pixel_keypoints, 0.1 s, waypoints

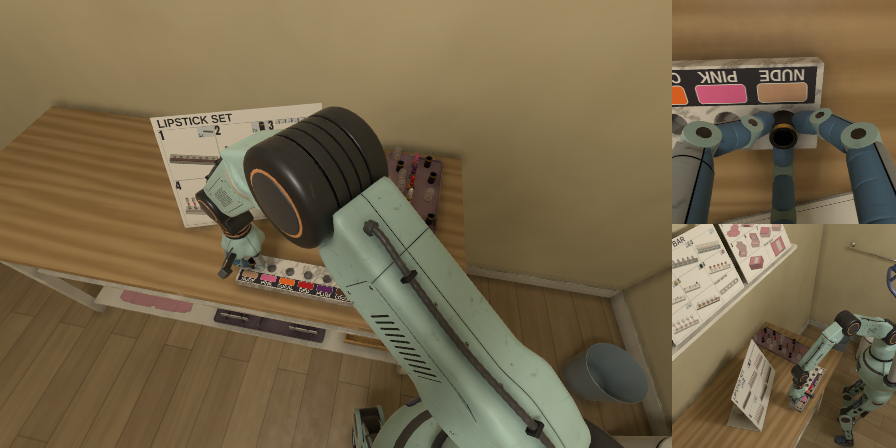R -210 94 785, 0 56 83, -73 -57 38, 16, tips 0 -17 146, 15 8 146, -12 6 146. Base. Head -3 56. Camera 746, 0 -56 -83

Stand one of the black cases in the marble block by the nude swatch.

R405516503422562500411546504t500495500i504502500m496502500 B500500500 E497502
